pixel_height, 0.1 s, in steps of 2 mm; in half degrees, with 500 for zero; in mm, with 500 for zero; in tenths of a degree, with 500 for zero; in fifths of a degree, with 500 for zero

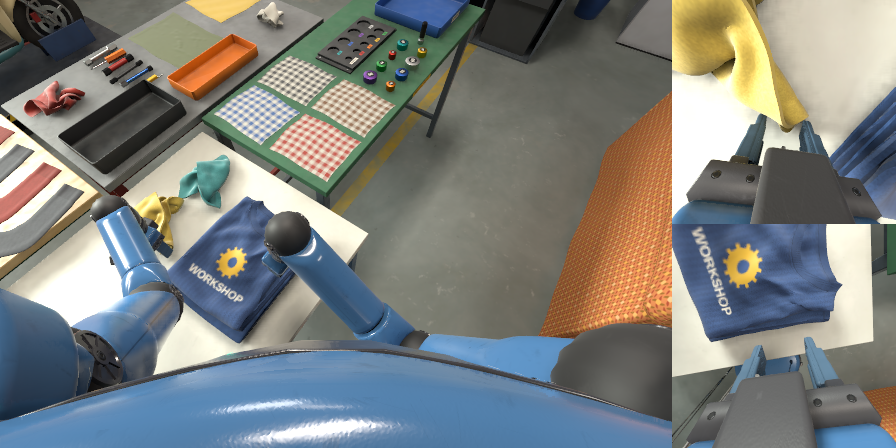R -119 669 263, -18 97 17, 58 -4 81, 56. L -531 843 366, 0 100 0, 94 0 -35, 48. Base. Head 0 62. Camera 1666, 0 88 47, 100 0 0

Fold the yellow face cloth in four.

L159249408500500500500 B500500500
